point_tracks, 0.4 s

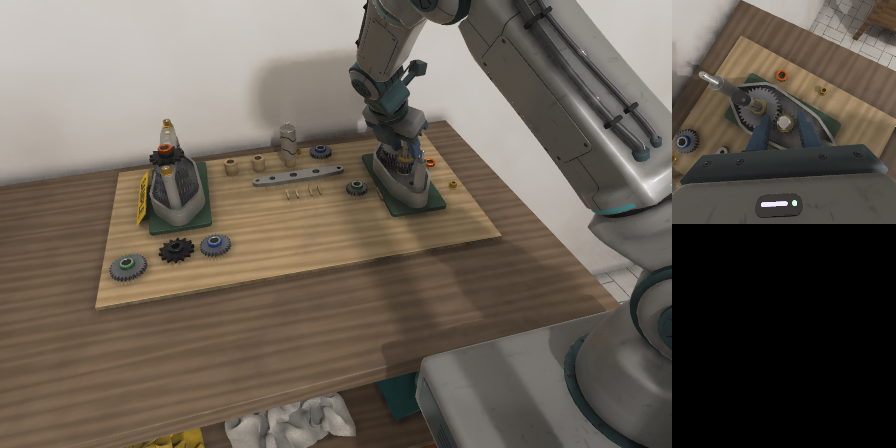R 141 -153 978, 34 42 84, 75 42 -51, 37. Base. Camera 613, -1 -77 -64
0: (390.5, 110.3, 0.877)
1: (393.5, 142.3, 0.993)
2: (416.8, 151.9, 0.964)
base: (0.000, 0.000, 0.000)

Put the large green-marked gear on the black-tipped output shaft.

0: (376.6, 81.4, 0.822)
1: (378.9, 118.5, 0.938)
2: (404.4, 127.1, 0.912)
